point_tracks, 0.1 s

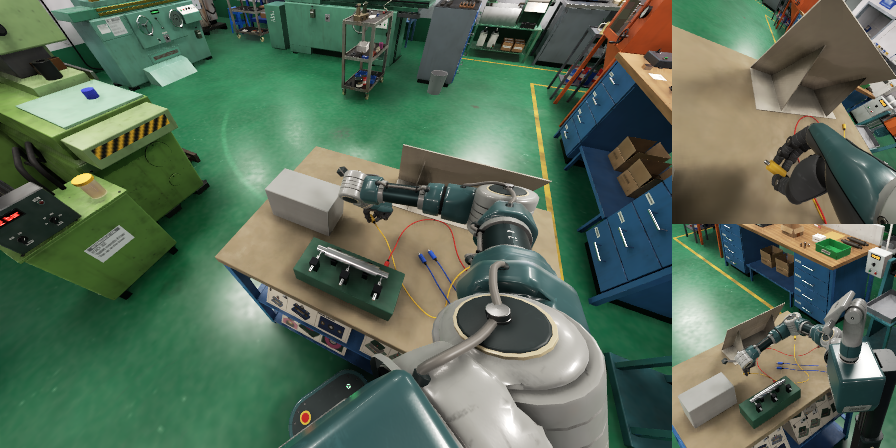R 132 -22 782, -1 62 79, 90 -34 28, 10, tips 14 31 124, 24 56 125, 6 55 125, -10 43 56, -22 42 51. Base. Head -30 52. Camera 686, 0 -61 -79
0: (378.4, 191.7, 0.687)
1: (369.1, 218.1, 0.777)
2: (376.3, 215.3, 0.786)
3: (0.014, 0.031, 0.124)
4: (0.024, 0.056, 0.125)
5: (0.006, 0.055, 0.125)
6: (-0.010, 0.043, 0.056)
7: (-0.022, 0.042, 0.051)
base: (0.000, 0.000, 0.000)
head: (-0.522, 0.909)

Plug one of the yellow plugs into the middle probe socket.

0: (378.2, 192.2, 0.686)
1: (370.4, 218.4, 0.777)
2: (374.7, 215.8, 0.784)
3: (0.016, 0.046, 0.119)
4: (0.022, 0.049, 0.123)
5: (0.006, 0.047, 0.122)
7: (-0.021, 0.041, 0.051)
head: (-0.520, 0.908)
